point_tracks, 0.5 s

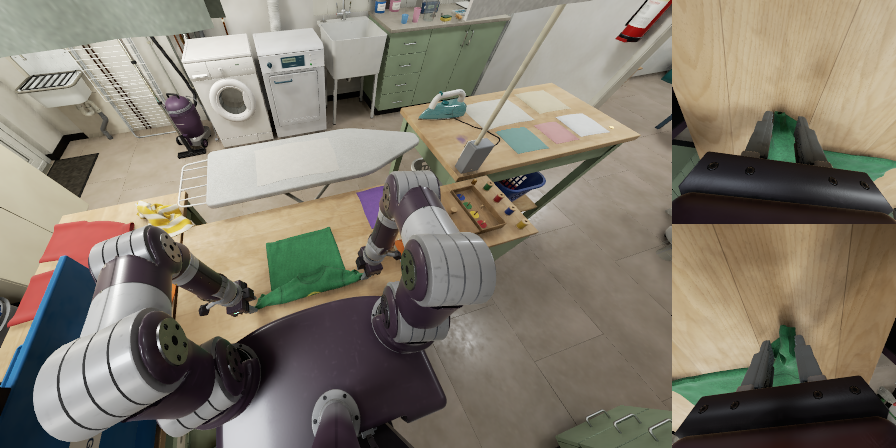R 103 182 849, -15 58 80, 29 80 -53, 32. L -294 281 783, 15 51 85, -29 -80 53, 32. Base. Camera 1646, 0 -55 -83
0: (370.8, 256.5, 0.752)
1: (359.8, 264.9, 0.862)
2: (364.6, 277.4, 0.835)
10: (232.6, 295.3, 0.681)
11: (250.3, 296.3, 0.797)
12: (251.6, 311.1, 0.769)
base: (0.000, 0.000, 0.000)

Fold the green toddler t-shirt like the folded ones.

0: (370.2, 251.0, 0.725)
1: (359.3, 260.1, 0.836)
2: (364.5, 273.6, 0.807)
10: (230.6, 290.1, 0.655)
11: (248.6, 291.4, 0.772)
12: (250.0, 307.7, 0.742)
